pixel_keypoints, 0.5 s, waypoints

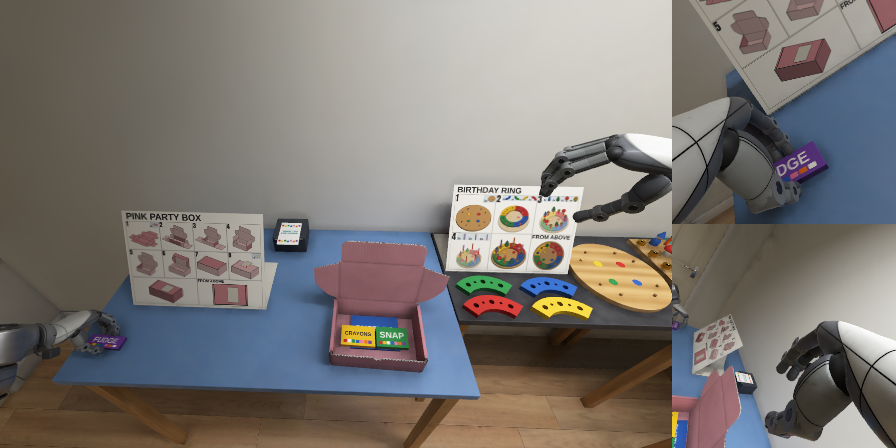R 353 -35 434, -38 48 79, -72 -69 6, 48, tips 13 19 134, 25 83 135, 7 83 135, -11 84 131. L -644 326 799, 12 74 67, -10 68 -73, 31, tips 14 -25 134, 25 -72 136, 7 -73 135, -11 -73 132. Base. Head 0 41. Camera 1591, 0 -75 -66

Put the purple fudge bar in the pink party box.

R831383500748489500710441500t500500500i500501500m500500500r500500500 L238634489265678497274659484t501482495i499511497m500504499r500502500 B500499500 E504500
